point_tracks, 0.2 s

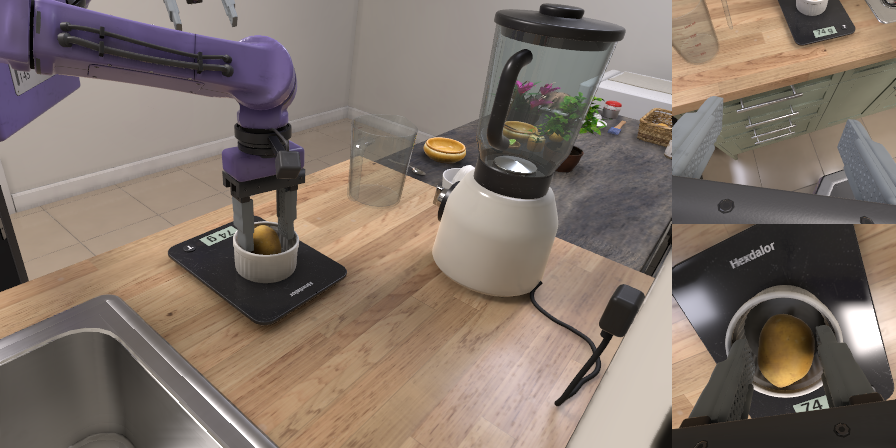R -96 13 663, -4 89 46, -81 24 -54, 51. L -246 -386 917, 34 92 -21, -91 26 -33, 94. Camera 429, 9 -86 -51
0: (262.8, 148.8, 0.608)
1: (287.5, 226.1, 0.682)
2: (241.5, 239.3, 0.644)
10: (187.6, -31.6, 0.942)
11: (174.4, 23.2, 0.898)
12: (234.4, 15.9, 0.936)

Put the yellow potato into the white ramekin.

0: (246.6, 115.6, 0.594)
1: (277.1, 199.3, 0.666)
2: (226.3, 212.0, 0.625)
10: (187.3, -31.7, 0.942)
11: (174.1, 23.0, 0.898)
12: (234.1, 15.7, 0.936)
